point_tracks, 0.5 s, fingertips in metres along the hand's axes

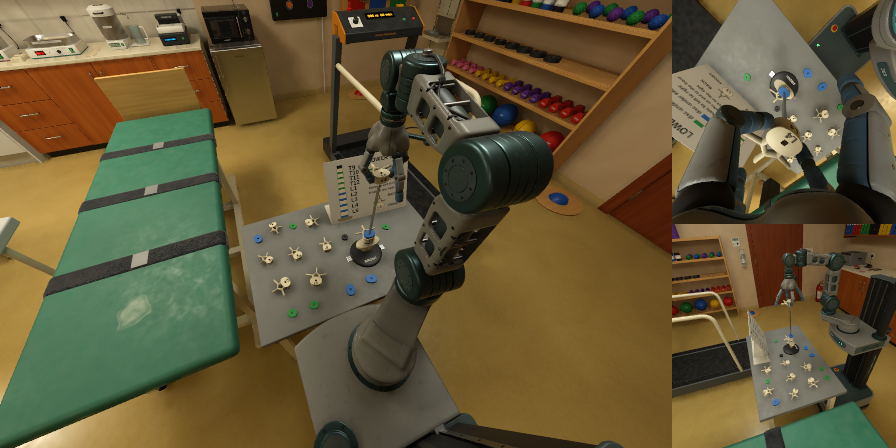R 132 -142 649, 0 62 78, -93 29 -23, 44, tips 0 -31 157, 97 0 156, 0 32 157, -97 0 156. Base. Head -22 52. Camera 855, 0 -62 -78
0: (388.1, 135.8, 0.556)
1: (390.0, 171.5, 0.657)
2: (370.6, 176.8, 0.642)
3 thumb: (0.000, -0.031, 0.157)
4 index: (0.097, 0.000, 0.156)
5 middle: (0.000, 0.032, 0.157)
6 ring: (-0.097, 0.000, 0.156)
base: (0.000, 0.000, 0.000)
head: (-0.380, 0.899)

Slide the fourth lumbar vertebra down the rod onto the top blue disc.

0: (388.7, 136.7, 0.557)
1: (388.3, 172.8, 0.657)
2: (373.4, 176.9, 0.646)
3 thumb: (0.000, -0.019, 0.153)
5 middle: (0.000, 0.012, 0.150)
